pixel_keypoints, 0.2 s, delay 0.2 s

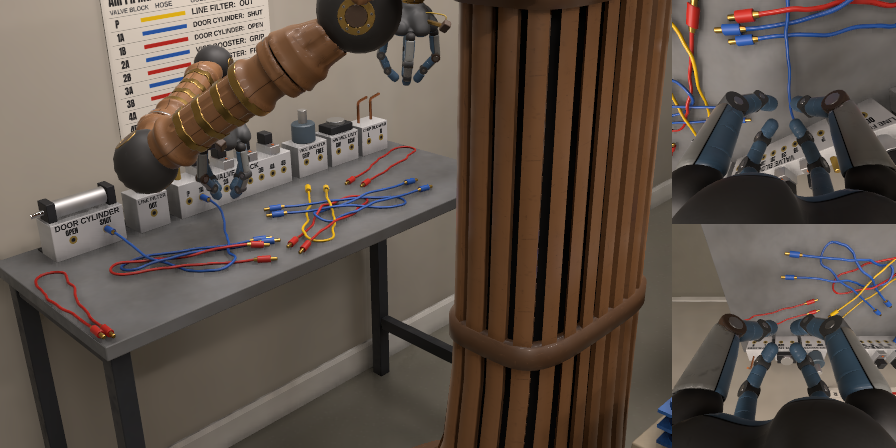R 172 -364 2057, -4 88 47, -100 -5 2, 33, tips 0 -26 178, 26 0 179, 0 26 179, -26 0 179. L -247 -80 1884, 3 90 44, -60 37 -71, 34, tips 0 27 179, 26 0 179, 0 -27 179, -26 0 179. Base. Camera 766, -4 -92 -40

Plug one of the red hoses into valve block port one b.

R572204500581278500556276500t500500500i500500500m500500500r500500500 L389376478385455486405448475t500500501i501500500m500500500r500500500 B500500500
